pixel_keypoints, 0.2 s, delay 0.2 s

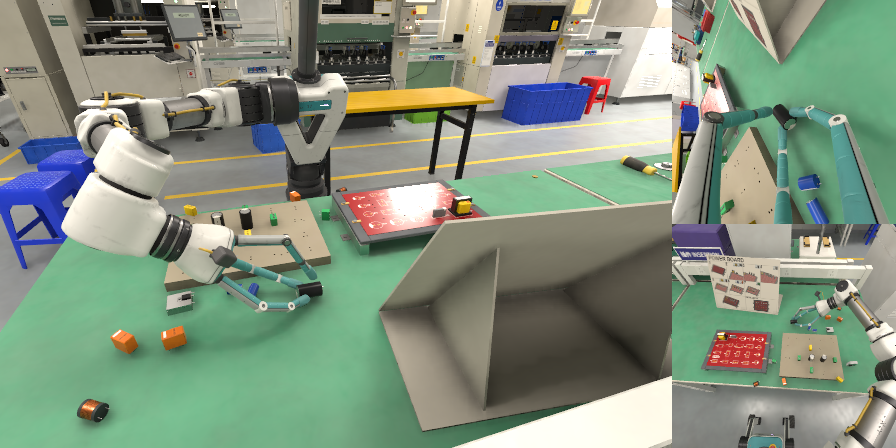R -58 106 568, 73 40 55, -59 78 21, 29, tips 0 -27 200, 17 7 203, -17 7 203. Base. Camera 398, 0 -85 -53

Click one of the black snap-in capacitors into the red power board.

R420495475473549508462574469t500500500i488498497m512498497 B500500500
